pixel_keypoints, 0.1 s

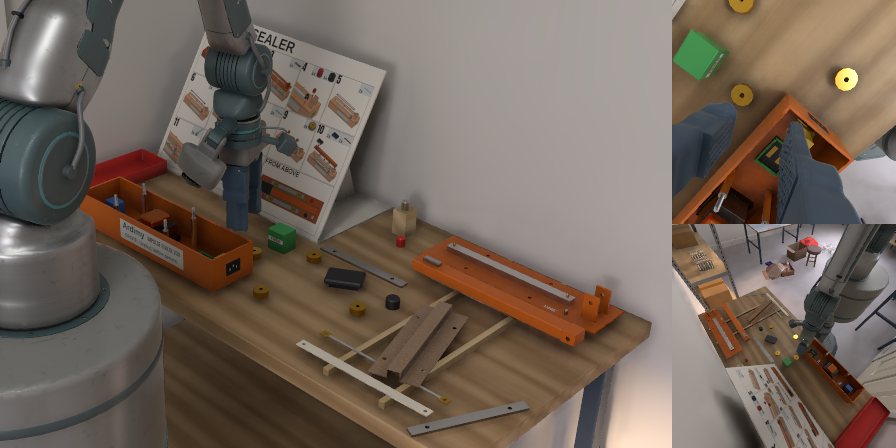R -148 -5 1705, -4 88 47, -29 44 -85, 39. Base. Camera 895, 4 -88 -47

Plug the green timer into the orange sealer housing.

R410382504415475506406503503
